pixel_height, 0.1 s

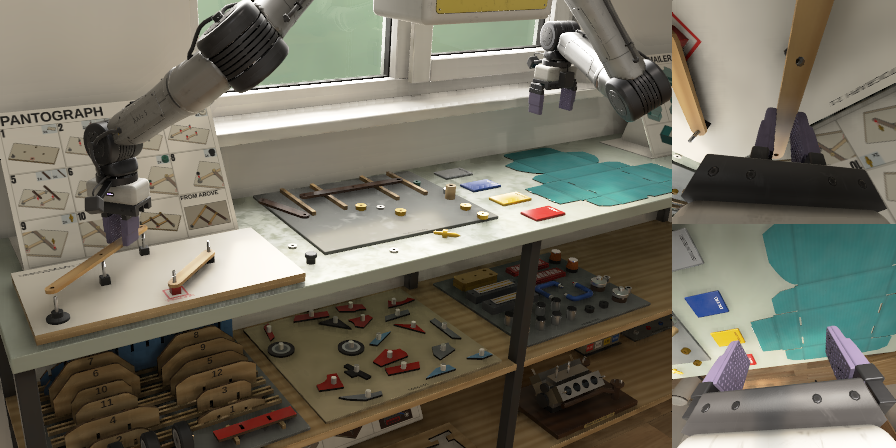R 548 410 1808, 0 100 0, 87 0 50, 94. L -367 516 1189, 0 100 0, -96 0 29, 21. Base. Camera 600, 1 38 93, 100 -2 0

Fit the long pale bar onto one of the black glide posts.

L121235083501500499479 B500500500
